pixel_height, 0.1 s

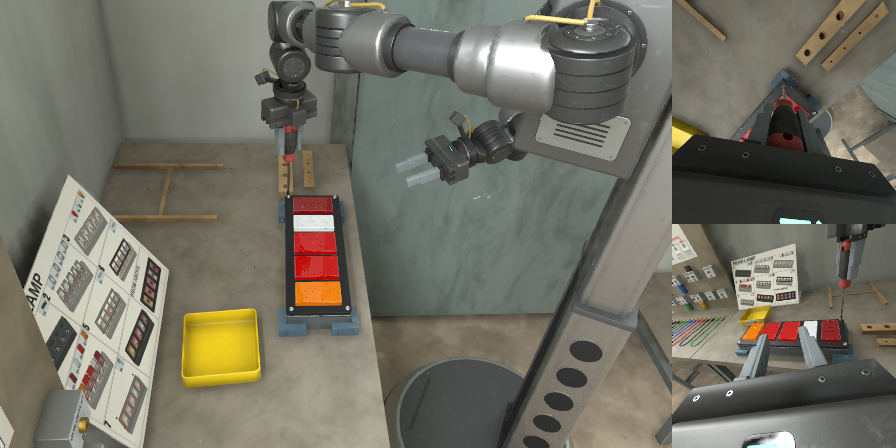R 194 767 1040, -91 20 -36, -36 0 93, 41. L -59 768 1124, 0 100 0, 84 0 54, 32. Base. Camera 967, 4 66 75, 100 -6 0

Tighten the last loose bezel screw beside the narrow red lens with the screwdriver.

R405173200 L288148194500500500468
